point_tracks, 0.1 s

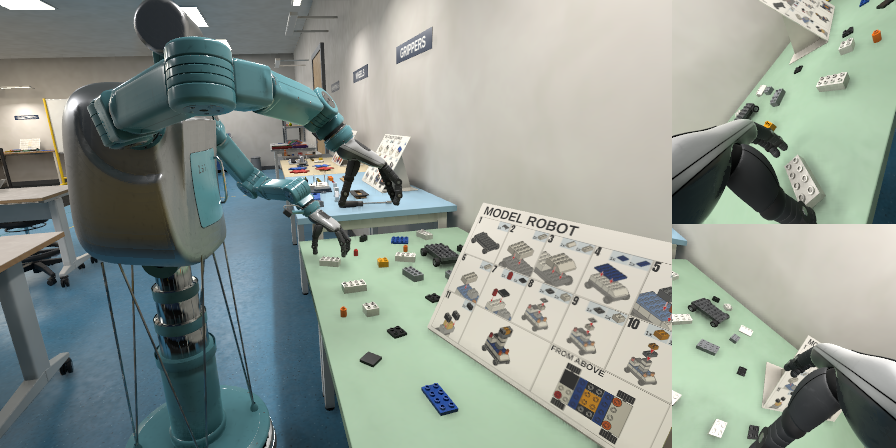R 73 -54 850, 4 96 27, 100 -5 1, 96, tips 15 -12 123, 21 106 124, 4 106 125. L -20 89 1234, 5 96 27, -96 -3 28, 81, tips 15 1 124, 24 -95 126, 6 -95 125. Base. Camera 458, -4 -96 -27
0: (366.5, 143.7, 0.818)
1: (341.6, 200.0, 0.850)
2: (393.7, 197.5, 0.851)
3: (0.015, -0.012, 0.123)
4: (0.021, 0.106, 0.124)
5: (0.004, 0.106, 0.125)
10: (326.8, 214.5, 1.202)
11: (313.9, 249.8, 1.248)
12: (343.9, 251.4, 1.219)
13: (0.015, 0.001, 0.124)
14: (0.024, -0.095, 0.126)
15: (0.006, -0.095, 0.125)
base: (0.000, 0.000, 0.000)

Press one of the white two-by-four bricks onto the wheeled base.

0: (366.5, 143.7, 0.818)
1: (341.6, 200.0, 0.850)
2: (393.8, 197.5, 0.851)
10: (327.0, 217.7, 1.203)
11: (315.1, 252.9, 1.248)
12: (343.1, 254.4, 1.222)
13: (0.015, -0.003, 0.124)
14: (0.024, -0.091, 0.126)
15: (0.006, -0.091, 0.125)
